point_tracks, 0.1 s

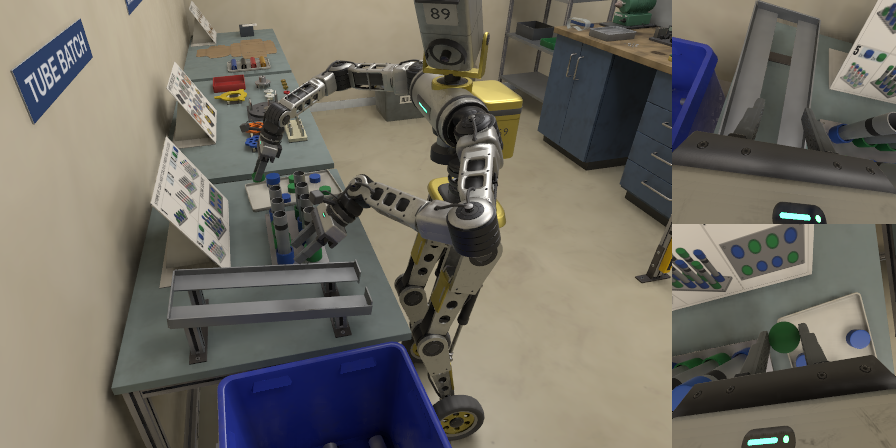R -254 -164 1545, -37 81 45, -20 -54 82, 40. L -88 61 1113, -72 65 25, -19 -54 82, 53. Base. Camera 1665, -4 -83 -55
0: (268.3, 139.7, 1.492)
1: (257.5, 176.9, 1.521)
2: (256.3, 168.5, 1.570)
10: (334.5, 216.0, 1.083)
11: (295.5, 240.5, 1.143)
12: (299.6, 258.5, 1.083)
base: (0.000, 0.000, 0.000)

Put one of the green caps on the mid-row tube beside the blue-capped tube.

0: (262.8, 131.5, 1.426)
1: (254.2, 170.5, 1.462)
2: (253.2, 163.2, 1.503)
10: (334.5, 215.9, 1.083)
11: (295.5, 240.3, 1.143)
12: (299.5, 258.4, 1.083)
